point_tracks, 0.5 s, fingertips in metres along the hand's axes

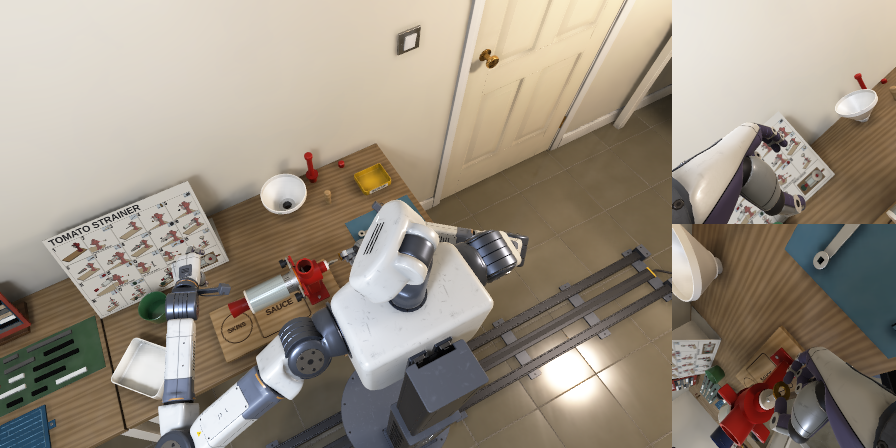R 12 111 1461, -90 41 -17, -5 29 96, 12, tips 17 27 107, 18 64 108, 6 45 64, -10 42 57, -22 41 52. L -385 127 1293, -2 16 99, 25 96 -15, 73, tips 15 -3 125, 24 -91 126, 6 -91 125, -10 -40 66, -22 -39 59. Base. Camera 2270, -7 -50 -86
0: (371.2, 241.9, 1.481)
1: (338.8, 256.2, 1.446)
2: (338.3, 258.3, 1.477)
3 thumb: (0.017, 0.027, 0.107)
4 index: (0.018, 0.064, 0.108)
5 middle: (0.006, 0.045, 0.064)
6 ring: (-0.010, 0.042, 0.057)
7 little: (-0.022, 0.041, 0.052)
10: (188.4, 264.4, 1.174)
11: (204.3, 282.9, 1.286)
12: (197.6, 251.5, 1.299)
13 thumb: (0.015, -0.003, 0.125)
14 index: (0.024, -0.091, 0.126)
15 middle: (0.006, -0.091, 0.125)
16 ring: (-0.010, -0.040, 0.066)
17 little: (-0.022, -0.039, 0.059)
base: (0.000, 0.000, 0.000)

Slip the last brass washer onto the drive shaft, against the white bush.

0: (371.6, 245.2, 1.482)
1: (338.5, 257.8, 1.450)
2: (337.9, 259.3, 1.469)
3 thumb: (0.016, 0.029, 0.106)
4 index: (0.019, 0.058, 0.106)
5 middle: (0.006, 0.045, 0.065)
6 ring: (-0.010, 0.042, 0.058)
7 little: (-0.021, 0.041, 0.052)
10: (188.5, 264.4, 1.174)
11: (204.4, 282.9, 1.285)
12: (197.7, 251.5, 1.299)
15 middle: (0.006, -0.091, 0.126)
16 ring: (-0.010, -0.040, 0.065)
17 little: (-0.021, -0.040, 0.060)
